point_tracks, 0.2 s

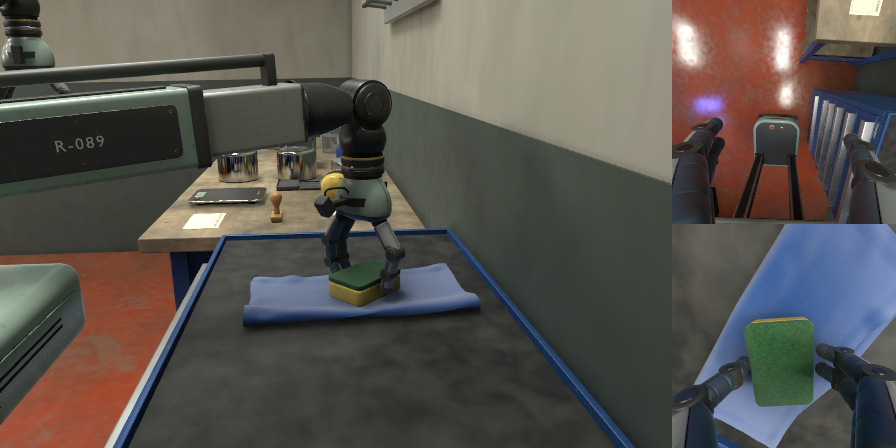R 40 74 790, 2 96 28, -71 -19 68, 70, tips 0 -44 145, 12 42 147, -12 42 147. L -562 -197 1023, 2 96 29, 100 -3 4, 126, tips 0 75 145, 12 -74 147, -12 -74 147. Camera 335, -2 -96 -29
0: (361.9, 193.4, 0.756)
1: (385.8, 281.5, 0.759)
2: (340.1, 266.1, 0.820)
3: (0.000, -0.044, 0.145)
4: (0.012, 0.042, 0.147)
5: (-0.012, 0.042, 0.147)
10: (26.2, 52.1, 0.988)
11: (76.8, 117.8, 1.025)
12: (-2.0, 119.4, 1.020)
13: (0.000, 0.075, 0.145)
14: (0.012, -0.074, 0.147)
15: (-0.012, -0.074, 0.147)

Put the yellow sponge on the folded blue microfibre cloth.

0: (361.8, 193.5, 0.756)
1: (388.0, 282.3, 0.757)
2: (338.2, 265.5, 0.823)
3: (0.000, -0.048, 0.146)
4: (0.012, 0.047, 0.146)
5: (-0.012, 0.046, 0.147)
10: (26.1, 52.1, 0.988)
11: (76.7, 117.8, 1.025)
12: (-2.1, 119.4, 1.020)
